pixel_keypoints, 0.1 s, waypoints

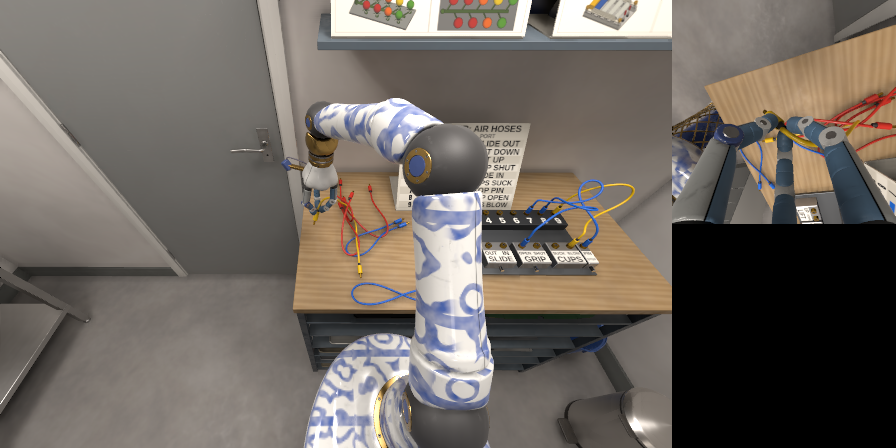R -49 -47 754, -8 69 72, 72 -45 52, 9, tips 0 -16 149, 9 7 148, -7 6 147. Base. Head 0 50. Camera 733, 0 -64 -77

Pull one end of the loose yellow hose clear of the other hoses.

R485412403484472423489466417t500504499i496497498m504494497 B500500500 E499500
